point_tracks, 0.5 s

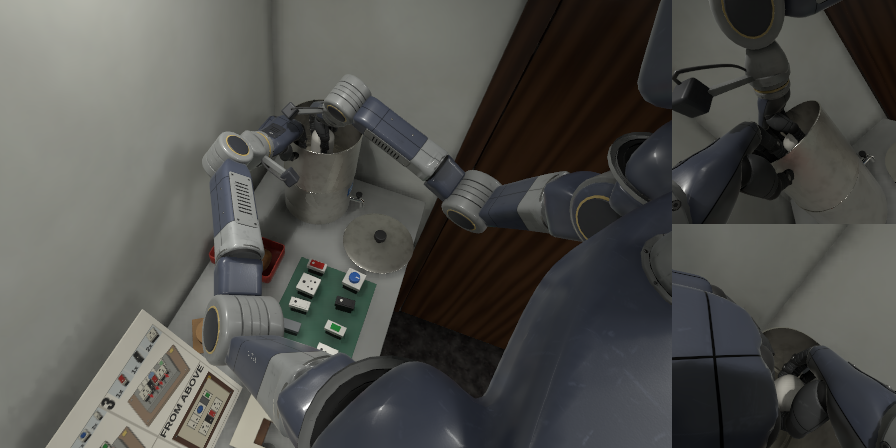R -39 -195 994, -9 58 81, -24 -80 55, 43, tips 11 17 124, 21 73 125, 5 77 126, -13 71 121, -28 71 109. L -85 -160 928, 14 21 97, -51 86 -11, 0, tips 14 -39 123, 21 -52 125, 4 -55 125, -13 -66 121, -28 -80 109. Base. Camera 1638, 9 -58 -81
0: (321.7, 98.6, 0.896)
1: (321.3, 149.7, 0.976)
2: (315.5, 131.1, 1.011)
3: (0.011, 0.017, 0.124)
4: (0.021, 0.073, 0.125)
5: (0.005, 0.077, 0.126)
6: (-0.013, 0.071, 0.121)
7: (-0.028, 0.071, 0.109)
10: (282.0, 127.1, 0.812)
11: (294.1, 154.3, 0.927)
12: (298.8, 146.7, 0.929)
13: (0.014, -0.039, 0.123)
14: (0.021, -0.052, 0.125)
15: (0.004, -0.055, 0.125)
16: (-0.013, -0.066, 0.121)
17: (-0.028, -0.080, 0.109)
base: (0.000, 0.000, 0.000)

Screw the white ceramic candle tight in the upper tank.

0: (322.4, 98.3, 0.899)
1: (319.3, 147.1, 0.982)
2: (318.9, 132.8, 1.010)
3: (0.026, 0.058, 0.109)
4: (0.020, 0.052, 0.119)
5: (0.005, 0.062, 0.122)
6: (-0.013, 0.066, 0.120)
10: (280.9, 127.6, 0.811)
11: (293.9, 154.3, 0.926)
12: (298.4, 146.6, 0.928)
13: (0.025, -0.065, 0.111)
14: (0.019, -0.037, 0.119)
15: (0.005, -0.044, 0.119)
16: (-0.013, -0.062, 0.120)
17: (-0.029, -0.077, 0.109)
